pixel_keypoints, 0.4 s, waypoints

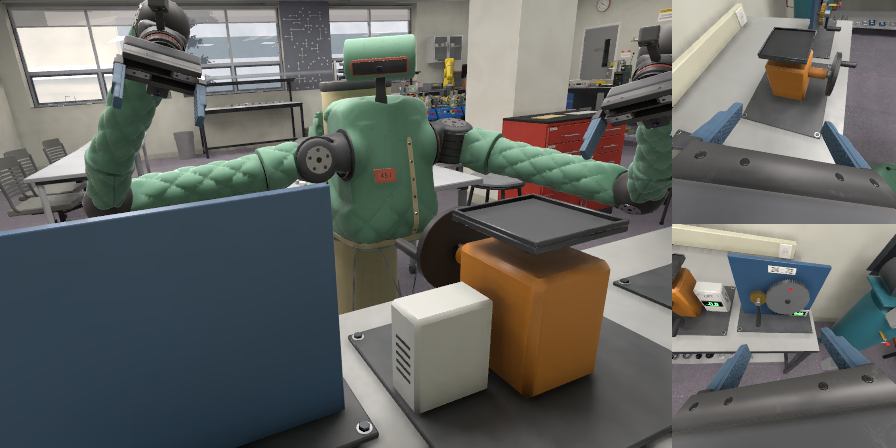R -252 -167 601, 21 81 -54, -86 -11 -50, 98. L 426 -118 607, -55 77 -32, -48 2 88, 110. Camera 1242, -6 -94 -32

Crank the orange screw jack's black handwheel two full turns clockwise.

R398272528439361537372347559 L815296501745389501843363501
